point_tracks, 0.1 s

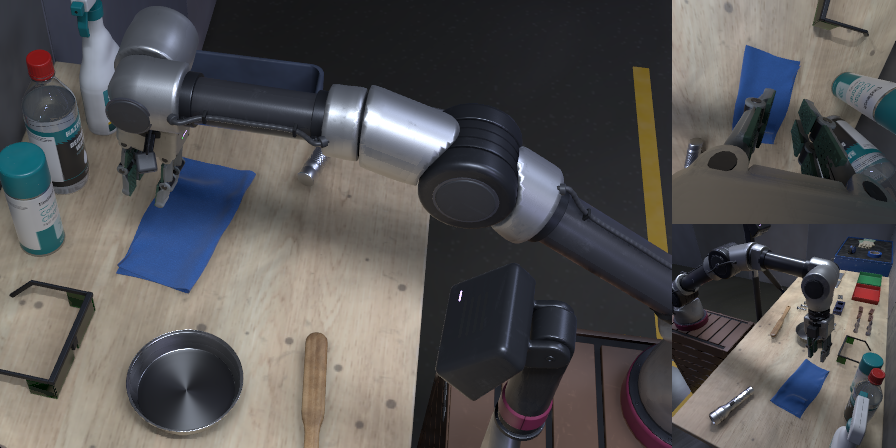R -250 -59 1389, -18 58 80, -93 -35 5, 34. Camera 1214, 6 -62 -78
0: (152.9, 120.6, 1.294)
1: (167.9, 186.1, 1.388)
2: (131.0, 172.1, 1.391)

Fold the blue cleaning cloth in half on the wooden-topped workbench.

done
